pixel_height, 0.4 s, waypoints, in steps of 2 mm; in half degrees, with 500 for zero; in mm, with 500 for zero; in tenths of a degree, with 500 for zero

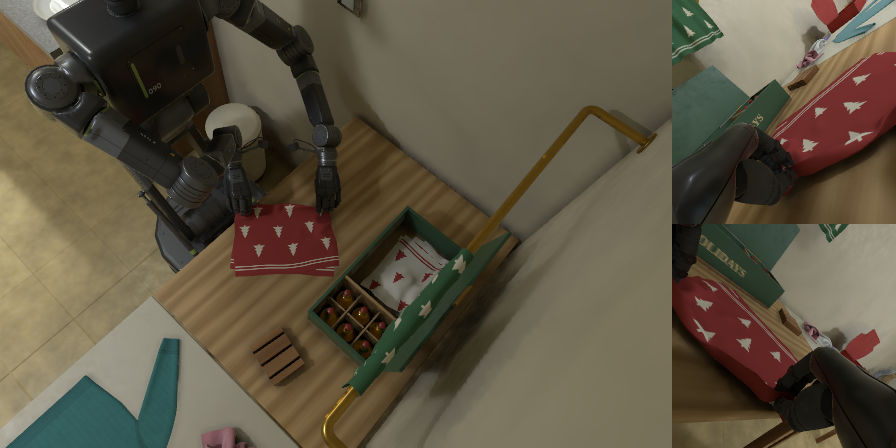R -196 1267 620, 2 92 -39, 30 -37 -88, 0, tips 14 43 123, 22 54 126, 4 54 125, -12 46 119, -27 50 109. L 40 1269 635, 3 92 -39, -1 39 92, 0, tips 20 -46 122, 24 -57 126, 5 -48 123, -12 -49 120, -28 -50 110. Base. Camera 2052, 6 91 41, 100 -7 0

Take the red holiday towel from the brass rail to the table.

R245209392t505529484i497480490m501490495l500500500 L321207391500500500501t500474485i496521491m500504498r500500500l500500500 B500500500
